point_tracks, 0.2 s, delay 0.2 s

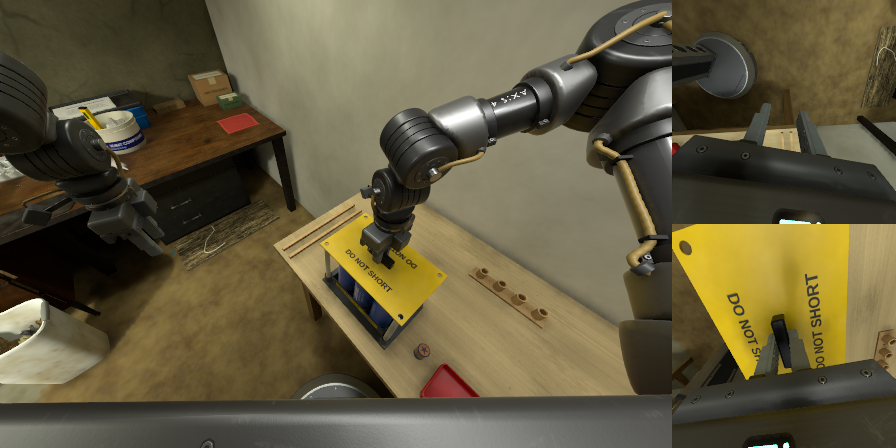R 106 74 529, 0 65 76, 76 -50 42, 16. L -374 36 463, 0 65 76, -39 -70 60, 37. Base. Camera 673, 0 -65 -76
0: (388.8, 221.2, 0.438)
1: (374.5, 258.6, 0.522)
2: (384.7, 250.3, 0.537)
10: (110.1, 197.5, 0.372)
11: (155.3, 230.4, 0.480)
12: (152.8, 251.1, 0.446)
base: (0.000, 0.000, 0.000)

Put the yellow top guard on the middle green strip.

0: (387.6, 223.4, 0.445)
1: (375.9, 258.1, 0.532)
2: (381.6, 253.5, 0.540)
10: (109.9, 197.6, 0.372)
11: (155.2, 230.4, 0.480)
12: (152.7, 251.2, 0.445)
